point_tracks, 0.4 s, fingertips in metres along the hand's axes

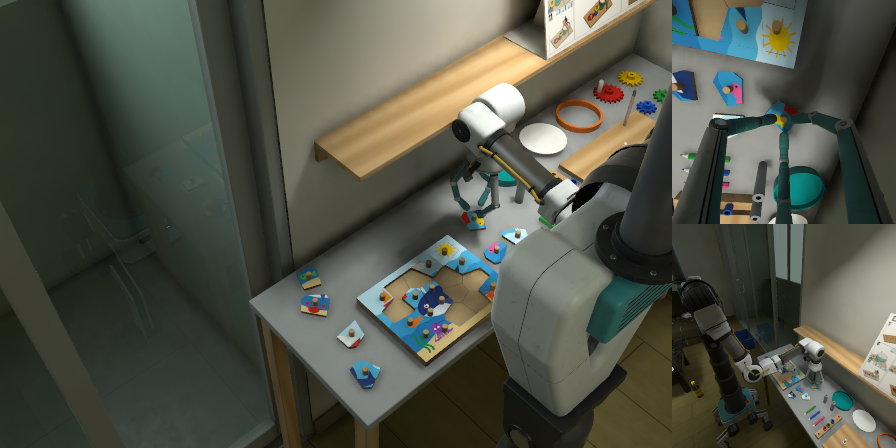R 308 -37 1676, 0 63 78, -35 -73 59, 25, tips 0 -19 200, 16 9 199, -16 10 199. Base. Camera 1262, -4 -68 -73
0: (483.9, 168.7, 1.582)
1: (480.1, 213.6, 1.662)
2: (470.7, 199.0, 1.689)
3 thumb: (0.000, -0.019, 0.200)
4 index: (0.016, 0.009, 0.199)
5 middle: (-0.016, 0.010, 0.199)
base: (0.000, 0.000, 0.000)

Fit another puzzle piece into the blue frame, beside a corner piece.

0: (482.1, 176.8, 1.602)
1: (477.6, 219.5, 1.684)
2: (469.9, 207.4, 1.706)
3 thumb: (0.000, -0.014, 0.199)
4 index: (0.012, 0.007, 0.199)
5 middle: (-0.012, 0.008, 0.199)
